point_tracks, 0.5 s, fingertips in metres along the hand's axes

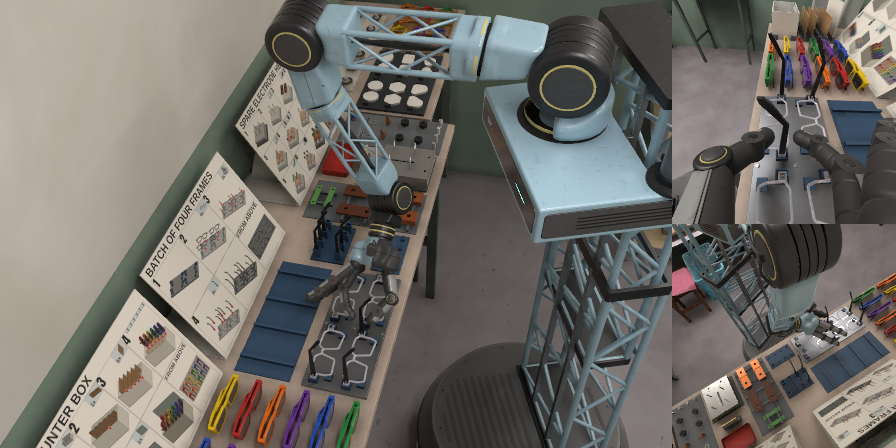R 59 203 1630, -24 96 -13, -94 -20 26, 24, tips 0 -25 176, 30 120 161, 0 22 178, -30 123 158. Camera 1390, -7 -70 -71
0: (373.5, 261.3, 1.646)
1: (370.4, 314.8, 1.625)
2: (351.9, 310.2, 1.636)
3 thumb: (0.000, -0.025, 0.176)
4 index: (0.030, 0.120, 0.161)
5 middle: (0.000, 0.022, 0.178)
6 ring: (-0.030, 0.123, 0.158)

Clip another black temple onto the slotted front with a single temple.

0: (375.8, 248.8, 1.647)
1: (372.7, 302.1, 1.625)
2: (354.0, 297.6, 1.637)
4 index: (0.030, 0.126, 0.156)
6 ring: (-0.030, 0.125, 0.157)
